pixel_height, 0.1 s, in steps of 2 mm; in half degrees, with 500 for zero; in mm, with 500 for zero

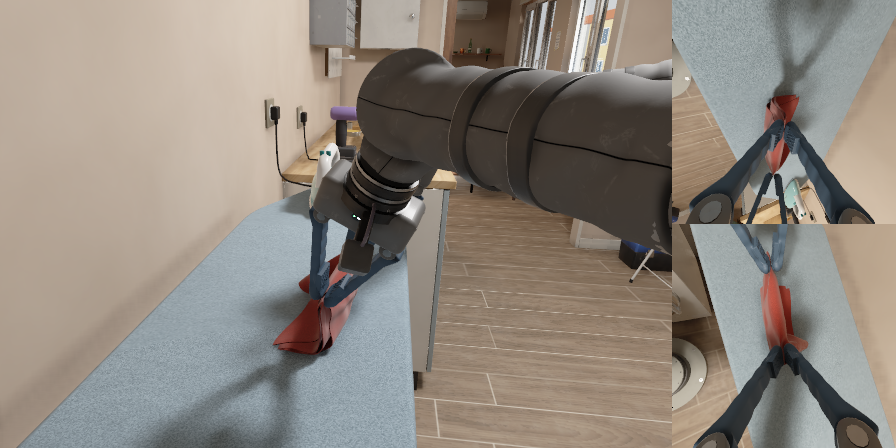R 37 252 630, -47 83 -29, -88 -41 25, 2. L -6 252 483, -29 87 40, -88 -41 25, 2. Camera 1223, 1 33 94, 100 -2 0

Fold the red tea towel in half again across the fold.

R380270465500500502501 L355323465501500501501
